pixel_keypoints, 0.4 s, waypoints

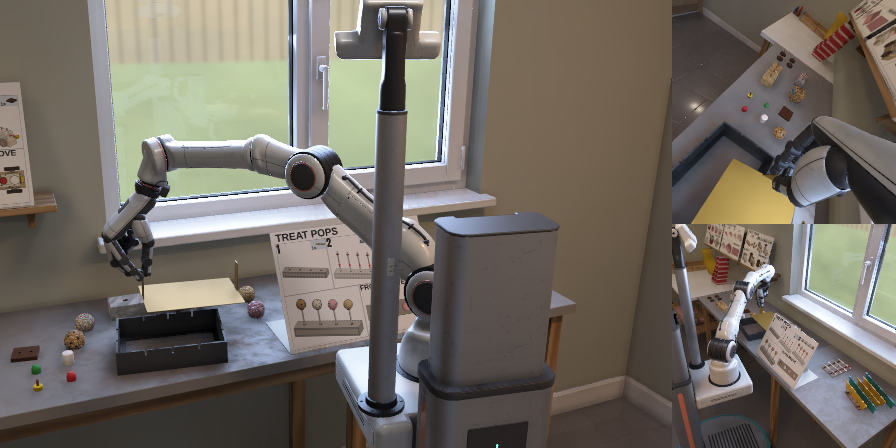R -477 115 1755, 22 90 38, -94 30 -18, 0, tips 22 56 176, 36 72 178, 10 74 177, -14 61 80, -31 59 72. Base. Camera 832, 2 -95 -30

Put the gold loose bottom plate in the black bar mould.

R262536448284603448276606449t508540481i494485494m497485492r500500499l501500500
